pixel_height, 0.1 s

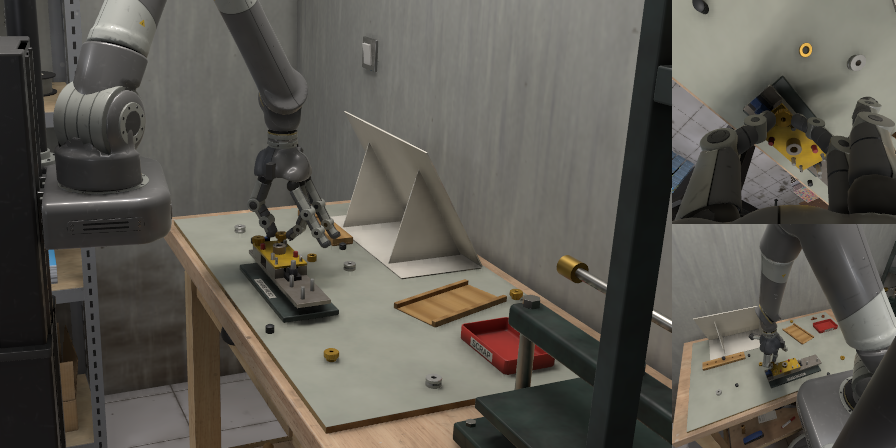R -94 599 1743, 0 100 1, 94 0 -35, 19, tips 0 -23 176, 30 103 174, 0 19 178, -30 105 172. Base. Camera 707, 1 32 95, 100 -3 0

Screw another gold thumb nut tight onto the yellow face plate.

R281228109500500500485t500507498i500505497m500493498r500503498
